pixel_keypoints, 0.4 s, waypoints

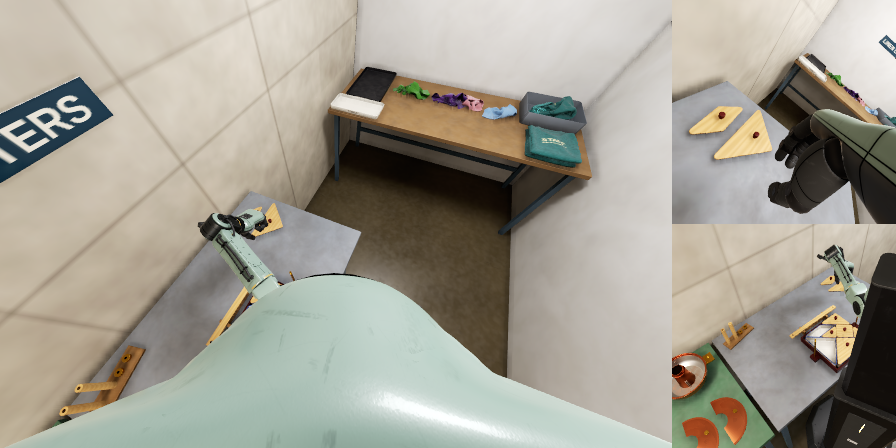R -337 32 942, 0 54 84, 36 -79 50, 32, tips 19 31 149, 31 81 150, 8 82 150, -13 49 79. Base. Camera 1808, 0 -54 -84

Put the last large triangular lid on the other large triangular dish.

R417439588422472581429460578t500500500i500500500m500500500r500499499 B500500500
